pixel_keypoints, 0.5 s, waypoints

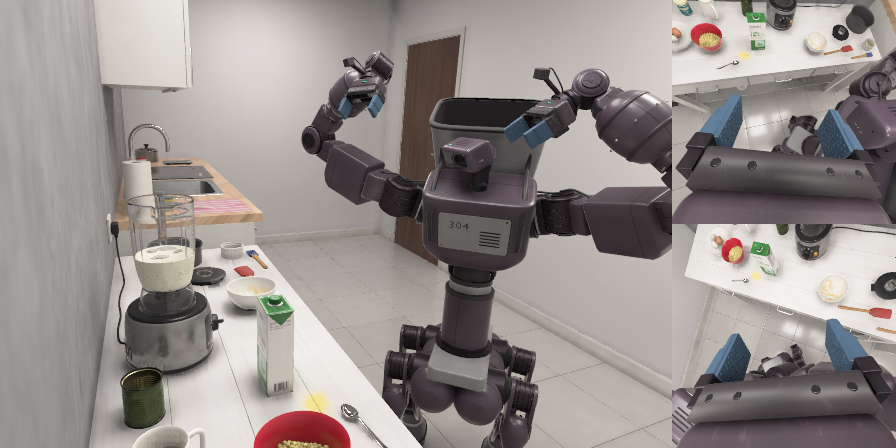R 62 -323 1271, -39 85 -35, -78 -10 62, 94. L 421 -200 1010, -81 57 14, -5 -30 95, 94. Camera 1398, 4 -97 -26

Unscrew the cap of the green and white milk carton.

R510314403519377420481373406 L727324494669366498690376499
